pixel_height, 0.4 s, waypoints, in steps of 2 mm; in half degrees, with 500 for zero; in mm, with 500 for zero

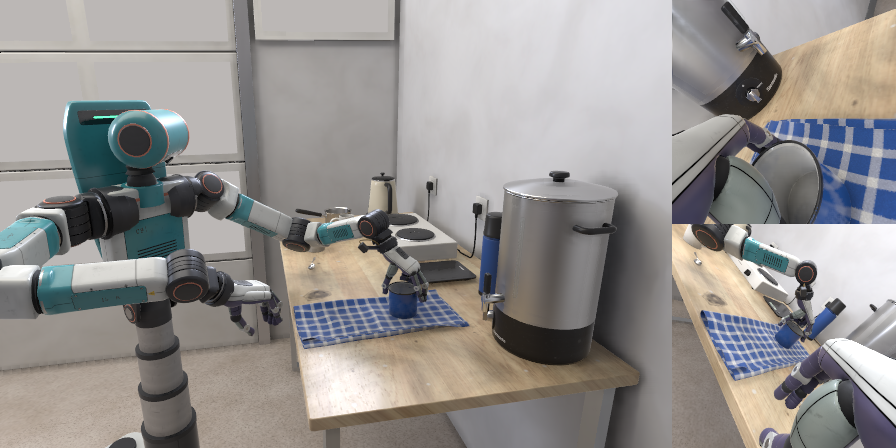R -171 446 809, 18 97 18, 68 -26 68, 30, tips 15 25 122, 21 70 123, 4 70 123, -13 70 119, -28 72 108. L 186 536 1125, 0 100 0, -86 0 50, 93, tips 15 10 122, 24 -104 119, 7 -105 123, -8 -31 78, -18 -32 70. Camera 1478, -1 28 96, 100 2 0

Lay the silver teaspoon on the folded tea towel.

R259322516500500500500t499500500i500501500m500500500r500500501l500500500 L403278494500499501500t500501500i500500500m500500500r500500498l500500501
